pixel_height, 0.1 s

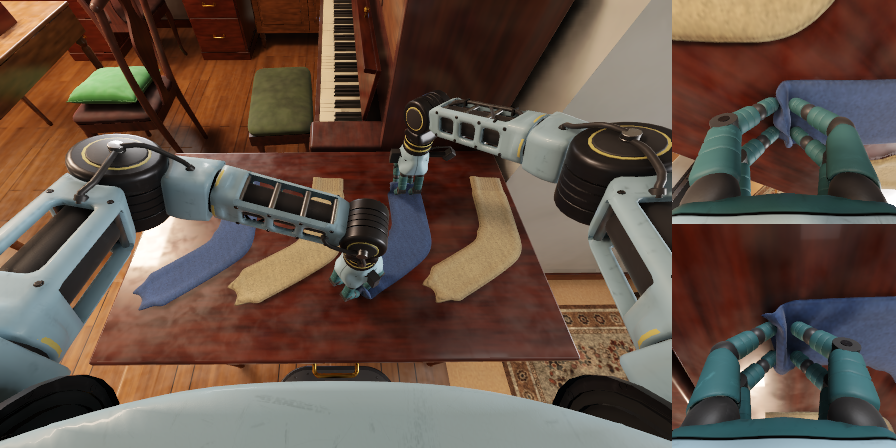R 176 563 465, 0 100 0, 1 0 -100, 13, tips 19 -14 131, 19 15 131, -19 15 131, -19 -13 131. L 41 563 204, 0 100 0, 82 0 57, 10, tips 18 12 131, 19 -13 131, -19 -13 131, -19 15 131. Base. Head 0 58. Camera 708, 0 85 53, 100 0 0

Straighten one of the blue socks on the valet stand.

R403186143500500500493t500504500i500496500m500496500r500505500 L356281144500500500491t500495500i500505500m500505500r500496500 B500500500
